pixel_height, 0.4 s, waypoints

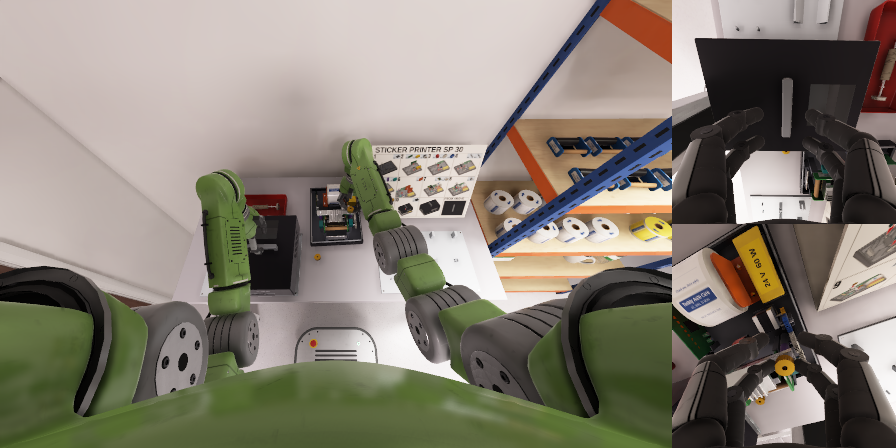R 62 711 495, 0 100 -1, 95 0 -32, 31, tips 18 -24 147, 18 23 147, -18 18 148, -18 -17 148. L -252 640 309, 0 100 0, 0 0 100, 46, tips 18 31 147, 18 -31 147, -18 -31 146, -18 31 147. Base. Head 0 60. Camera 827, 0 87 50, 100 0 0

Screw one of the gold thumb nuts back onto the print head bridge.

R352204116500536500501t500500500i500500500m500485495r500514495 L255239187500500500501t500499500i500500499m500500500r500500500 B500500500
